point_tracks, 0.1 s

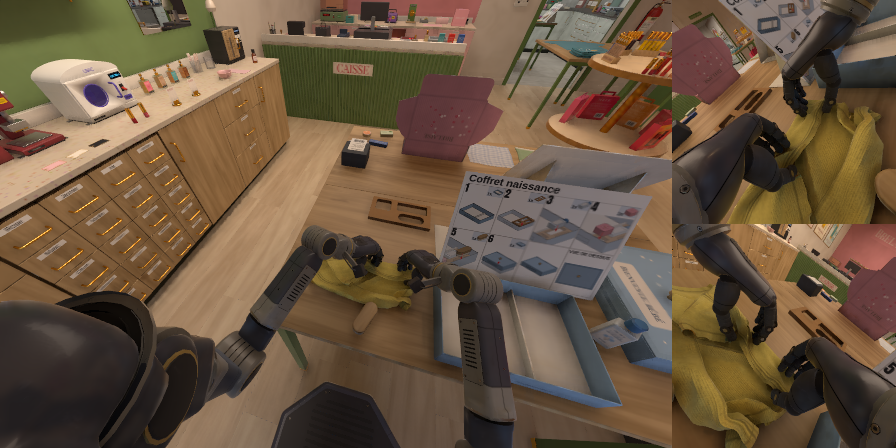R 203 150 662, -18 58 80, -17 -81 56, 27, tips 15 26 124, 21 68 125, 4 68 125, -13 68 121, -27 69 109. L 105 130 684, 21 69 70, -79 53 -29, 27, tips 15 -26 124, 21 -68 125, 4 -68 125, -13 -68 121, -27 -70 109. Base. Head 14 48. Camera 620, 0 -67 -74
0: (423.6, 255.0, 0.567)
1: (406.3, 281.5, 0.649)
2: (400.9, 266.5, 0.675)
3: (0.015, 0.026, 0.124)
4: (0.021, 0.068, 0.125)
5: (0.004, 0.068, 0.125)
6: (-0.013, 0.068, 0.121)
7: (-0.027, 0.069, 0.109)
10: (364.8, 240.8, 0.600)
11: (363.3, 270.2, 0.677)
12: (375.0, 261.0, 0.691)
13: (0.015, -0.026, 0.124)
14: (0.021, -0.068, 0.125)
15: (0.004, -0.068, 0.125)
16: (-0.013, -0.068, 0.121)
17: (-0.027, -0.070, 0.109)
base: (0.000, 0.000, 0.000)
head: (0.251, 0.830)

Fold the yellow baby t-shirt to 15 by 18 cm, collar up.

0: (423.6, 255.0, 0.567)
1: (405.9, 280.6, 0.651)
2: (401.2, 267.3, 0.674)
3: (0.015, 0.033, 0.123)
4: (0.021, 0.066, 0.125)
5: (0.004, 0.067, 0.125)
6: (-0.013, 0.064, 0.121)
7: (-0.028, 0.067, 0.109)
10: (364.8, 240.8, 0.600)
11: (364.0, 269.6, 0.678)
12: (374.3, 261.6, 0.690)
13: (0.015, -0.033, 0.123)
14: (0.021, -0.066, 0.125)
15: (0.004, -0.067, 0.125)
16: (-0.013, -0.064, 0.121)
17: (-0.027, -0.066, 0.109)
